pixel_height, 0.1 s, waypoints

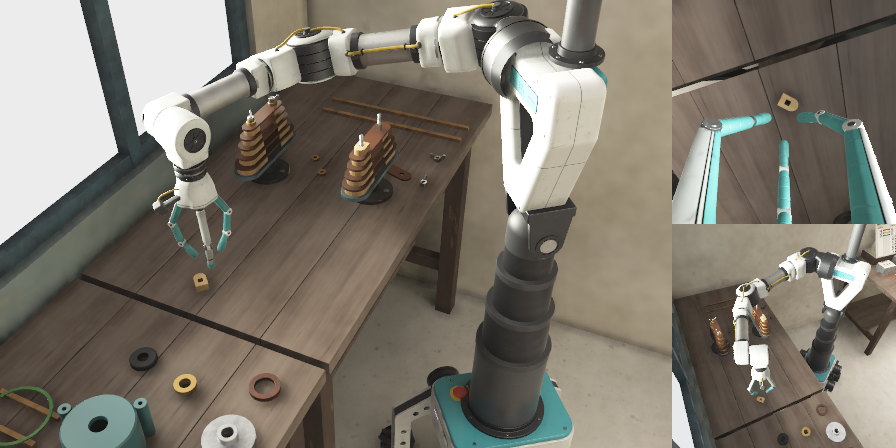R -287 978 1119, 2 100 0, -30 0 95, 46, tips 0 -29 200, 25 15 199, -26 15 199. Base. Camera 1051, -2 63 78, 100 3 0

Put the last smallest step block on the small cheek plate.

R198269046500495502499t500500500i500500500m500500500 B500501500
